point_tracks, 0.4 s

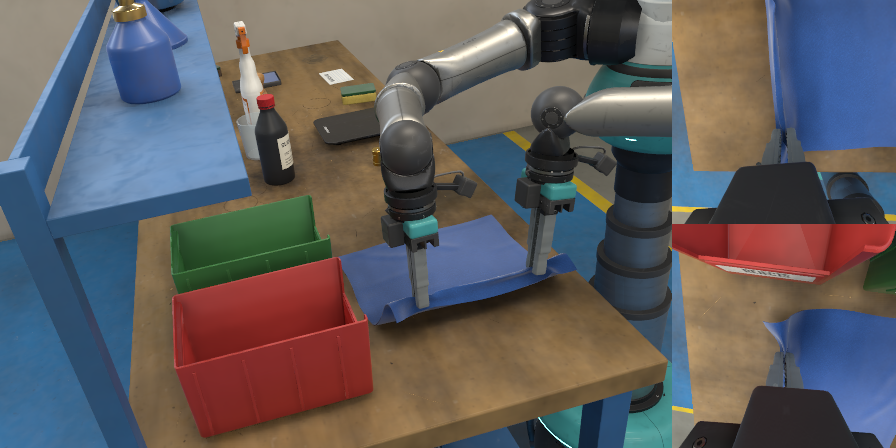R 121 104 915, 14 88 45, -26 -40 88, 2. L 297 59 948, 0 91 41, -26 -40 88, 7. Camera 622, -12 -85 -51
0: (412.3, 221.6, 0.861)
1: (422.4, 299.7, 0.905)
2: (416.5, 291.9, 0.924)
10: (546.1, 187.0, 0.899)
11: (530.4, 258.3, 0.960)
12: (540.3, 266.7, 0.936)

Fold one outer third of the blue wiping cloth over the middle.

0: (402.4, 205.5, 0.888)
1: (415.7, 285.3, 0.920)
2: (410.3, 279.5, 0.940)
10: (533.0, 173.6, 0.925)
11: (522.7, 247.8, 0.976)
12: (532.4, 254.1, 0.951)
